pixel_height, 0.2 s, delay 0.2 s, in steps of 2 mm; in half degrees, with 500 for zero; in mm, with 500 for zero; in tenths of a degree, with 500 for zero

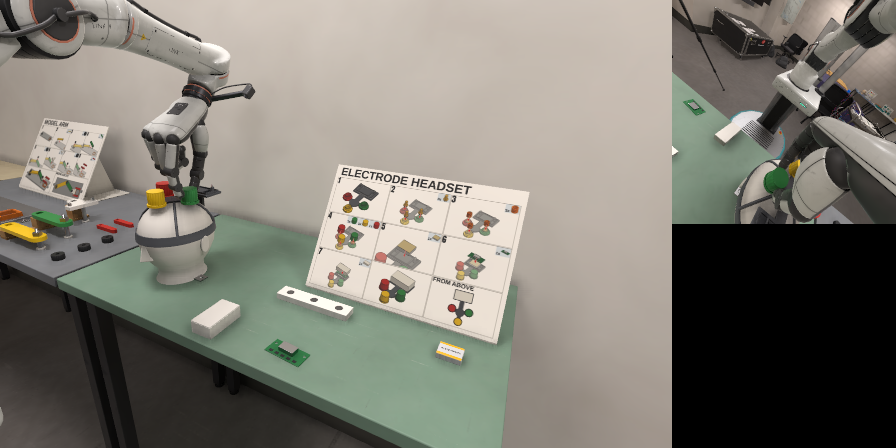R -321 229 797, 0 100 -1, -37 -1 -93, 18, tips 13 39 176, 23 92 178, 10 64 89, -14 61 79, -31 60 72. Base. Camera 1210, 1 36 93, 100 -4 0

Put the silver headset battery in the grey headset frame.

R185177501500500500508t506495500i499506500m499500512r500497511l501497509 B500500500
